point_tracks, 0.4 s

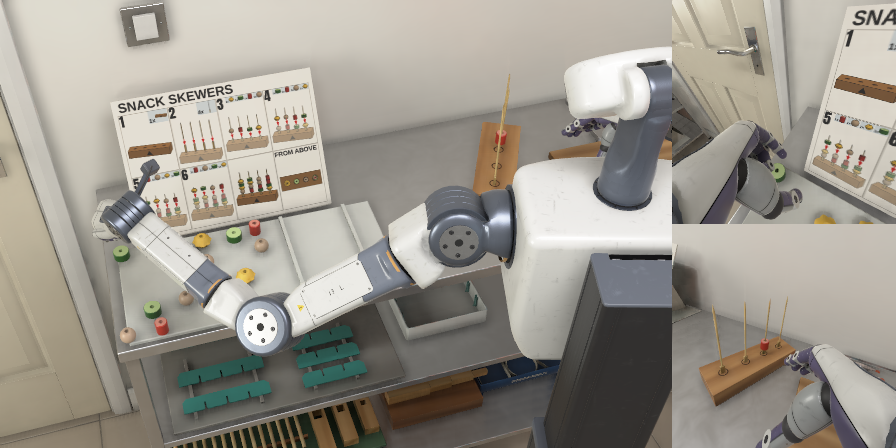R 512 -153 1747, -47 65 60, -30 -75 59, 96, tips 15 -12 123, 21 106 124, 4 106 125, -13 107 122, -28 104 102. L -402 3 1668, 23 30 92, 90 29 -32, 27, tips 15 -17 125, 15 -76 126, 7 -43 74, -10 -40 66, -21 -39 60. Base. Camera 1261, -1 -72 -69
0: (619.2, 107.3, 1.675)
1: (593.8, 169.4, 1.713)
2: (567.5, 130.4, 1.781)
3: (0.015, -0.012, 0.123)
4: (0.021, 0.106, 0.124)
5: (0.004, 0.106, 0.125)
6: (-0.013, 0.107, 0.122)
7: (-0.028, 0.104, 0.102)
10: (103.5, 205.1, 1.557)
11: (142.7, 228.1, 1.660)
12: (123.1, 221.2, 1.675)
13: (0.015, -0.017, 0.125)
14: (0.015, -0.076, 0.126)
15: (0.007, -0.043, 0.074)
16: (-0.010, -0.040, 0.066)
17: (-0.021, -0.039, 0.060)
base: (0.000, 0.000, 0.000)

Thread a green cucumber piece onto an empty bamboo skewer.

0: (619.1, 107.2, 1.675)
1: (593.7, 169.3, 1.713)
2: (567.4, 130.3, 1.781)
10: (84.2, 223.8, 1.572)
11: (123.7, 244.9, 1.676)
12: (103.7, 238.4, 1.690)
14: (0.014, -0.077, 0.125)
17: (-0.022, -0.039, 0.059)
